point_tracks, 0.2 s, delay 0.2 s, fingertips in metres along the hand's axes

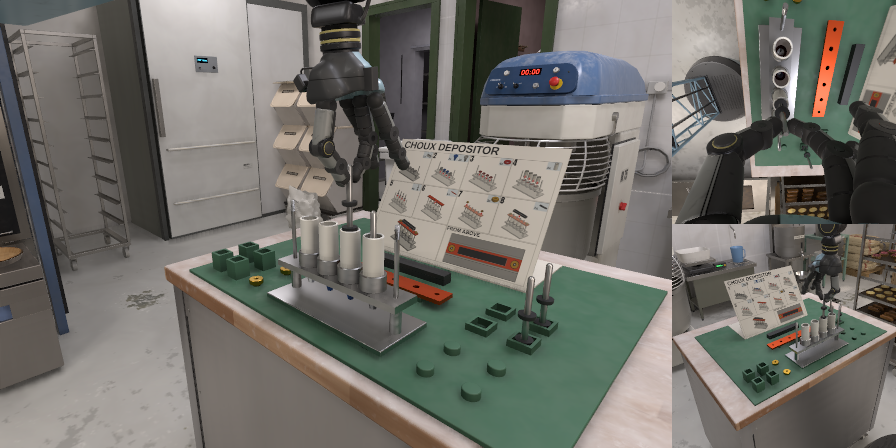R 20 -86 671, 7 94 33, 72 -28 64, 4, tips 0 -14 175, 30 94 177, 0 13 178, -30 103 173. Camera 1277, -2 -96 -28
0: (342.4, 90.9, 0.632)
1: (342.0, 170.8, 0.663)
2: (352.5, 167.9, 0.678)
3 thumb: (0.000, -0.014, 0.175)
4 index: (0.030, 0.094, 0.177)
5 middle: (0.000, 0.013, 0.178)
6 ring: (-0.030, 0.103, 0.173)

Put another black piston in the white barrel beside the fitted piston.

0: (342.4, 118.2, 0.642)
1: (342.9, 195.2, 0.675)
2: (351.5, 192.4, 0.688)
3 thumb: (0.000, 0.000, 0.169)
5 middle: (0.000, -0.008, 0.168)
6 ring: (-0.030, 0.108, 0.170)
